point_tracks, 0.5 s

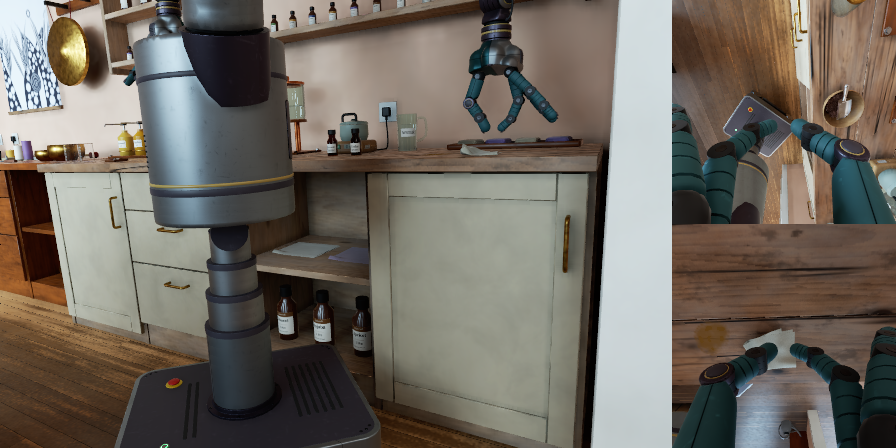R 474 -303 1393, 4 98 19, 85 7 -53, 20, tips 0 -26 232, 37 155 215, 0 23 235, -37 164 207. L -566 -490 1655, 5 98 20, 61 -19 77, 22, tips 0 27 232, 37 -160 210, 0 -24 234, -37 -164 207. Camera 992, -5 -98 -20
0: (494.1, 80.5, 1.370)
1: (486.3, 122.4, 1.404)
2: (500.1, 121.8, 1.383)
3: (0.000, -0.026, 0.232)
4: (0.037, 0.155, 0.215)
5: (0.000, 0.023, 0.235)
6: (-0.037, 0.164, 0.207)
10: (172.1, 50.0, 1.631)
11: (181.2, 85.7, 1.672)
12: (170.8, 85.2, 1.639)
13: (0.000, 0.027, 0.232)
14: (0.037, -0.160, 0.210)
15: (0.000, -0.024, 0.234)
16: (-0.037, -0.164, 0.207)

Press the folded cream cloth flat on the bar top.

0: (493.1, 87.6, 1.374)
1: (485.7, 129.2, 1.412)
2: (498.6, 128.8, 1.384)
4: (0.037, 0.160, 0.210)
6: (-0.037, 0.164, 0.206)
10: (172.1, 49.9, 1.631)
11: (181.2, 85.6, 1.671)
12: (170.8, 85.2, 1.639)
13: (0.000, 0.026, 0.232)
14: (0.037, -0.165, 0.205)
15: (0.000, -0.023, 0.234)
16: (-0.037, -0.163, 0.207)
